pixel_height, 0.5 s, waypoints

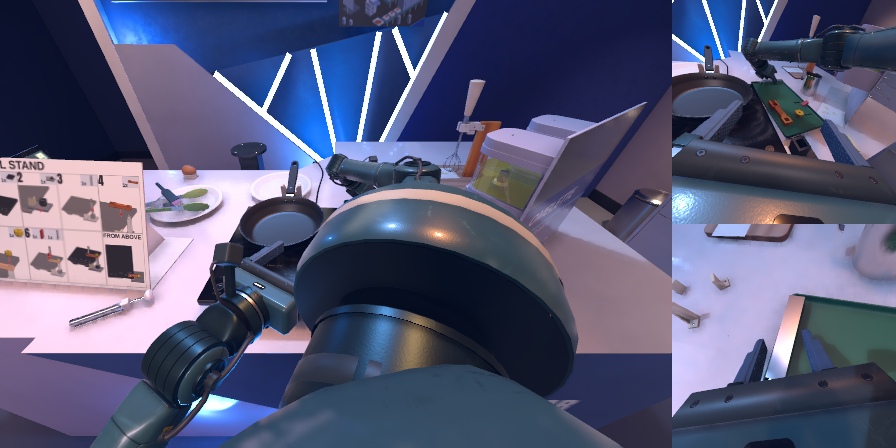R 135 461 745, 61 71 35, 49 1 -87, 50. L -52 307 292, 48 19 85, 87 0 -49, 110. Base. Head -68 38. Camera 496, 0 62 79, 100 0 0

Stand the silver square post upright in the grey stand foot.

R372196033501525516490 L305260189 B500500500
